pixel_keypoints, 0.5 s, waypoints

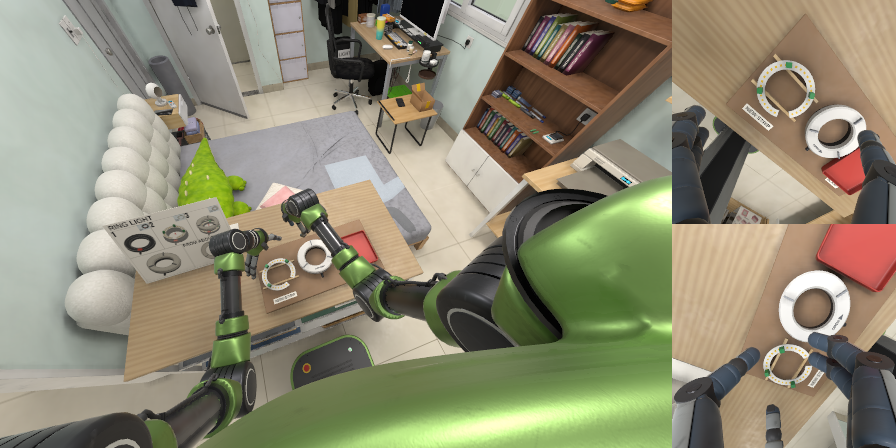R -154 15 927, 0 53 85, 78 53 -33, 50, tips 0 -34 145, 12 33 147, -12 33 147. L -263 121 861, 0 53 85, 48 -75 46, 126, tips 0 85 140, 12 -84 141, -12 -84 141. Base. Camera 1815, 0 -53 -85

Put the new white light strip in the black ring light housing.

R456478505454495507468511502t500500500i500500500m500500500 L420523505441523504417570504t500500500i500500500m500500500 B500500500
